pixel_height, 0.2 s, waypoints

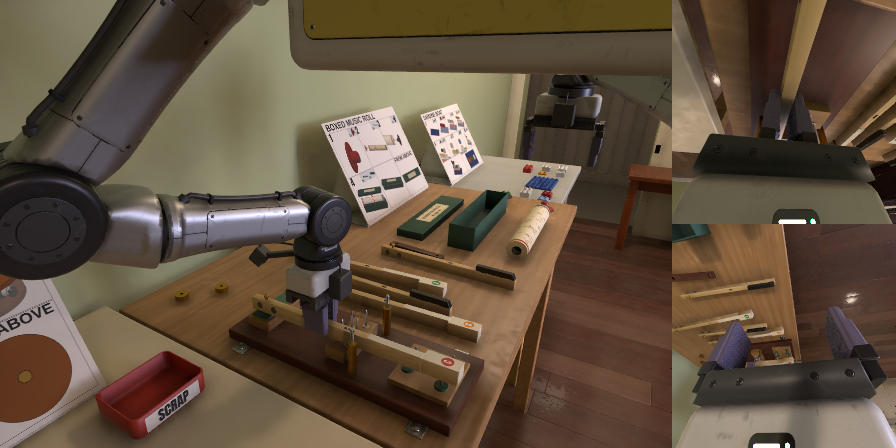R 397 184 777, 0 100 0, 84 0 -54, 94. L -29 390 572, 0 100 0, 55 0 84, 12. Camera 455, -1 37 93, 100 1 0

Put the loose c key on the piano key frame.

R558154270 L320321063500500500496
